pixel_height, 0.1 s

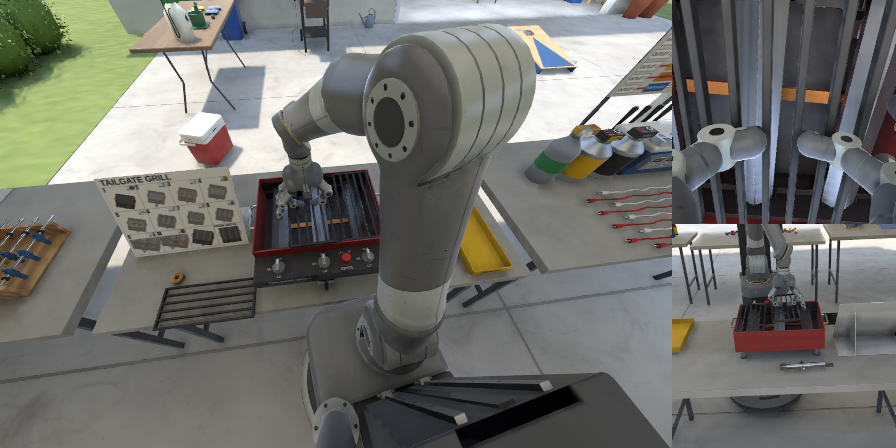R -93 570 479, 1 100 0, -99 0 -17, 24, tips 0 -26 160, 30 95 176, 0 21 161, -30 98 176. Base. Head -15 55. Camera 774, 0 82 57, 100 0 0

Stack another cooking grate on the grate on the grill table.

R299208207500494500485t500523485i500500500m500468477r500500500 B500500500 E499500
